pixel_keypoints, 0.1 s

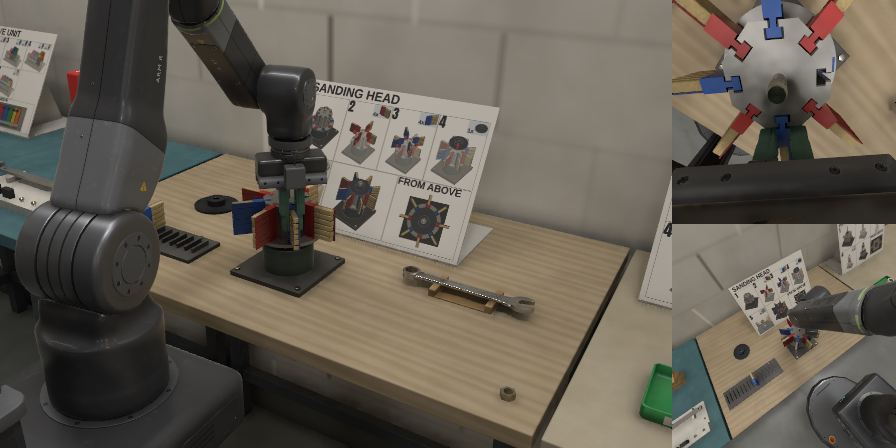R -74 -3 1158, -1 91 42, 97 -9 21, 11. Base. Camera 603, 1 -91 -42

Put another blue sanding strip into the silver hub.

R454397501450498502462497500 B500500500
